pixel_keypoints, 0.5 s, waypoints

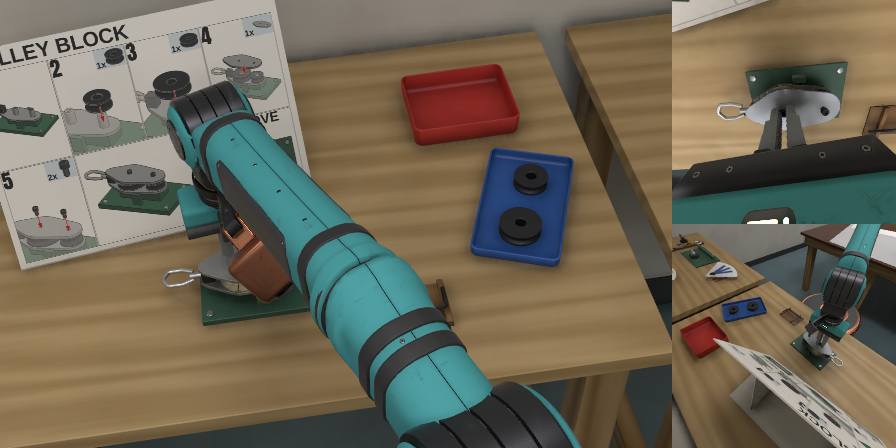R -126 40 1279, 6 67 74, 96 -23 14, 8. Base. Camera 1877, -6 -67 -74

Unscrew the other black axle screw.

R389447500386541505417547495 B500500500
